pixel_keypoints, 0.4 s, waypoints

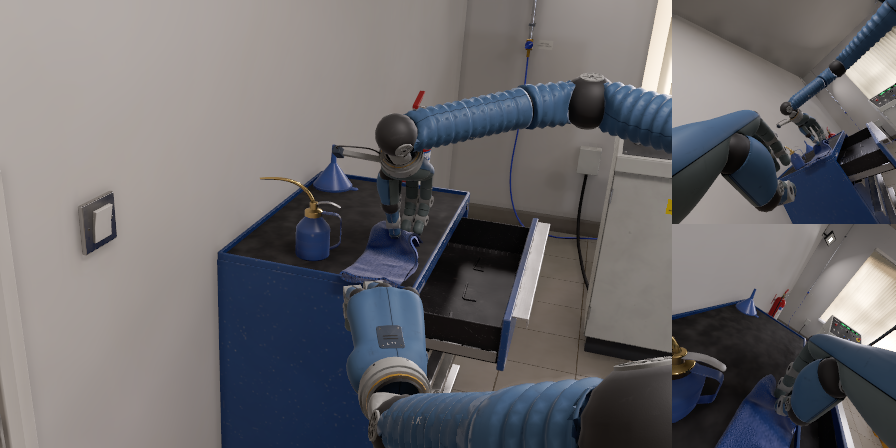R 138 3 1673, 0 88 48, 34 -45 83, 0, tips 26 60 198, 37 83 201, 7 82 198, -22 81 194. L 75 184 1142, -10 30 95, 3 95 -30, 35, tips 26 -45 198, 37 -105 200, 7 -105 199, -22 -106 194. Camera 840, 4 -93 -37

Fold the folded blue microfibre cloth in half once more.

R561426493557500495559494494t504532487i498478491m501493496r500500500 L560655500548699501546652500t500500500i500500500
